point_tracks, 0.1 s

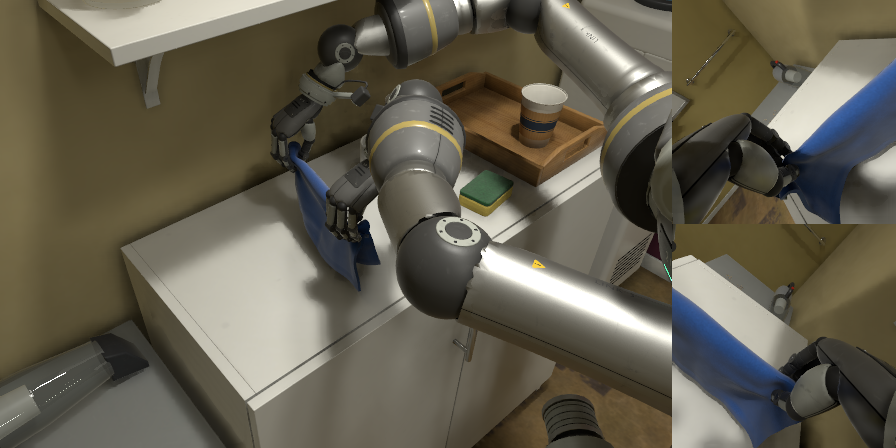R -66 -103 1009, 3 76 65, -88 33 -34, 1, tips 13 35 102, 19 49 105, 4 47 104, -10 43 102, -23 44 92. L 20 4 882, 4 76 65, 88 -33 34, 4, tips 16 -34 103, 19 -52 106, 3 -51 105, -11 -45 103, -23 -46 92. Camera 696, -1 -77 -64
0: (290.0, 98.7, 0.931)
1: (301.4, 160.3, 1.013)
2: (290.3, 163.8, 1.006)
3: (0.013, 0.035, 0.102)
4: (0.019, 0.049, 0.105)
5: (0.004, 0.047, 0.104)
6: (-0.010, 0.043, 0.102)
7: (-0.023, 0.044, 0.092)
10: (346.8, 158.4, 0.805)
11: (355.8, 222.9, 0.887)
12: (341.5, 228.3, 0.878)
13: (0.016, -0.034, 0.103)
14: (0.019, -0.052, 0.106)
15: (0.003, -0.051, 0.105)
16: (-0.011, -0.045, 0.103)
17: (-0.023, -0.046, 0.092)

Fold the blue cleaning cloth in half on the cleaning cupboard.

0: (285.7, 98.0, 0.925)
1: (295.8, 160.7, 1.006)
2: (285.0, 163.9, 0.999)
3: (0.015, 0.052, 0.095)
4: (0.017, 0.036, 0.100)
5: (0.003, 0.042, 0.102)
10: (342.5, 157.8, 0.798)
11: (349.1, 224.1, 0.878)
12: (337.1, 228.3, 0.871)
13: (0.015, -0.051, 0.095)
14: (0.017, -0.037, 0.101)
15: (0.004, -0.045, 0.103)
16: (-0.011, -0.045, 0.102)
